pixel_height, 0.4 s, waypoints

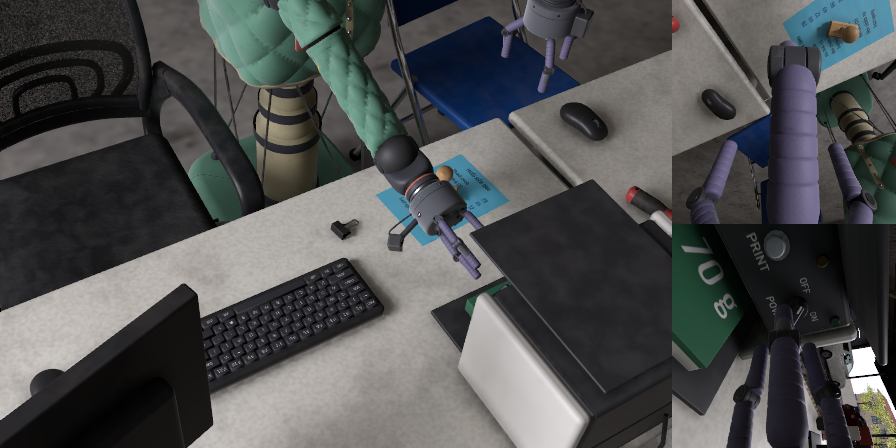R 283 1133 895, 54 14 -83, 24 -97 -1, 40. L 383 977 1194, 0 100 0, -87 0 -50, 102. Camera 1265, 3 76 65, 100 -4 0

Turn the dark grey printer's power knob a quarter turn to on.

R484269133483505498500 L536067288500500500500
